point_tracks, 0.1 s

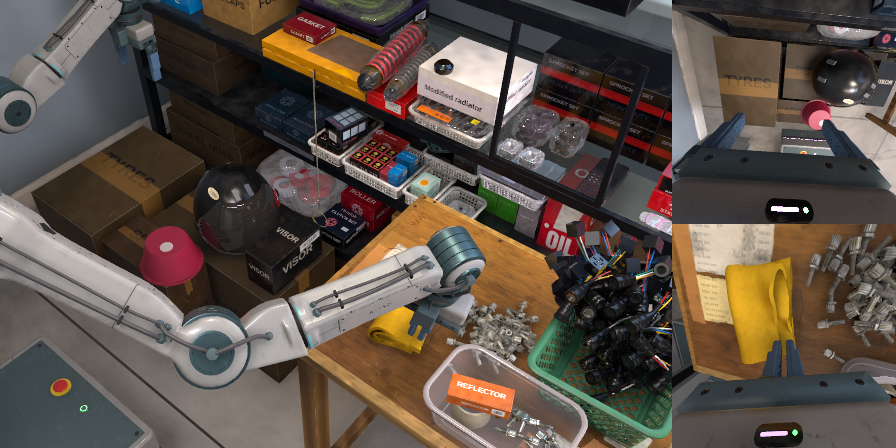R 136 175 1159, -16 62 77, 89 43 -17, 6. L -468 -376 1669, 1 71 70, 77 44 -46, 110. Camera 977, -1 -71 -70
0: (436.9, 289.4, 1.066)
1: (410.2, 325.3, 1.161)
2: (424.6, 332.6, 1.157)
10: (128.0, 19.1, 1.584)
11: (156.6, 74.7, 1.639)
12: (121.5, 56.2, 1.698)

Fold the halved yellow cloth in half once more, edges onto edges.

0: (430.8, 264.6, 1.046)
1: (403.4, 300.3, 1.145)
2: (431.3, 313.4, 1.134)
10: (127.9, 19.0, 1.584)
11: (156.5, 74.6, 1.639)
12: (121.4, 56.1, 1.698)
